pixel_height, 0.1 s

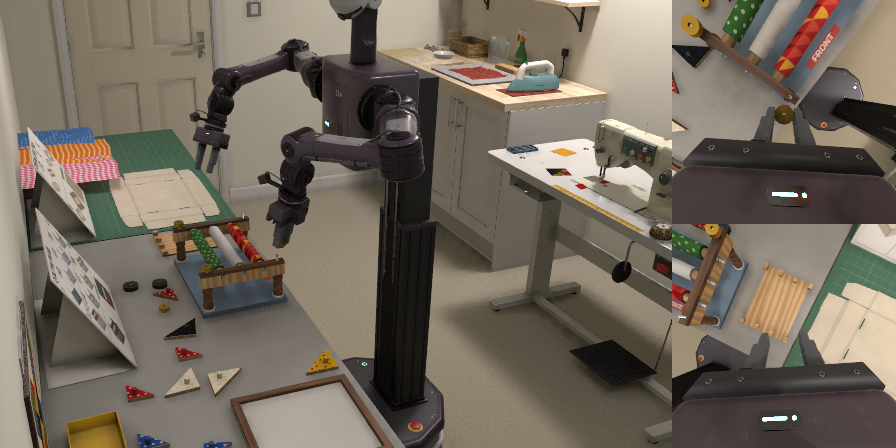R -405 784 2179, -25 91 -34, -81 0 59, 42. L -129 807 1700, -21 97 15, 58 0 82, 25. Base. Camera 997, 1 41 91, 100 -1 0

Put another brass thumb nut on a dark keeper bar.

R203167213500500500500 L280240190500500500475 B493491501
